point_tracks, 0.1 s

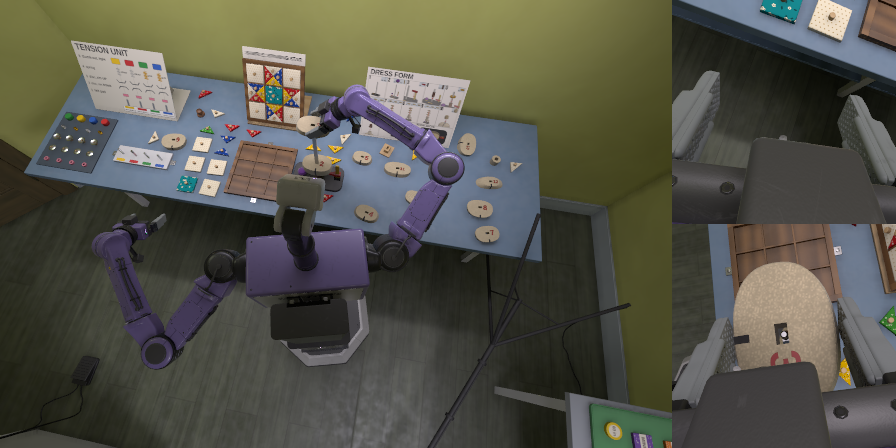R -80 -345 1161, -69 14 71, 18 -92 35, 79. L -657 -18 1172, 1 -41 91, 100 0 -1, 94. Base. Camera 1331, -1 -36 -93
0: (336.0, 110.6, 1.076)
1: (308.9, 135.4, 1.143)
2: (314.7, 112.0, 1.178)
10: (127.5, 232.6, 1.063)
11: (163.4, 217.7, 1.172)
12: (130.9, 217.7, 1.173)
base: (0.000, 0.000, 0.000)

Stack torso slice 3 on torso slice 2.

0: (336.2, 115.2, 1.097)
1: (309.9, 138.1, 1.166)
2: (315.0, 117.4, 1.197)
